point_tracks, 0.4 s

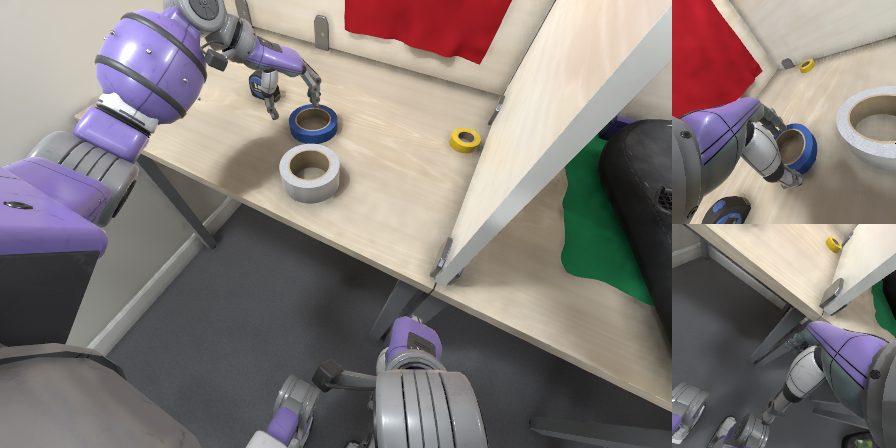R 80 211 415, -11 69 72, 46 -61 65, 96, tips 15 -12 123, 21 106 124, 4 106 125, -13 107 122. L -86 -245 574, 9 49 86, -93 36 -11, 72, tips 15 -3 124, 22 -90 126, 4 -90 126, -12 -91 122. Camera 435, 0 -53 -85
0: (412.9, 331.0, 0.329)
1: (373.6, 402.7, 0.377)
2: (399.9, 330.2, 0.452)
3: (0.015, -0.012, 0.123)
4: (0.021, 0.106, 0.124)
5: (0.004, 0.106, 0.125)
6: (-0.013, 0.107, 0.122)
10: (277.9, 45.2, 0.470)
11: (272.7, 112.8, 0.569)
12: (314.2, 98.8, 0.579)
13: (0.015, -0.003, 0.124)
14: (0.022, -0.090, 0.126)
15: (0.004, -0.090, 0.126)
16: (-0.012, -0.091, 0.122)

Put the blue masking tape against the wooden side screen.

0: (413.0, 331.0, 0.328)
1: (373.7, 402.7, 0.377)
2: (399.9, 330.2, 0.452)
10: (280.2, 68.4, 0.503)
11: (279.4, 127.0, 0.603)
12: (309.7, 116.6, 0.610)
13: (0.015, -0.014, 0.124)
14: (0.021, -0.081, 0.126)
15: (0.004, -0.082, 0.126)
16: (-0.012, -0.080, 0.122)
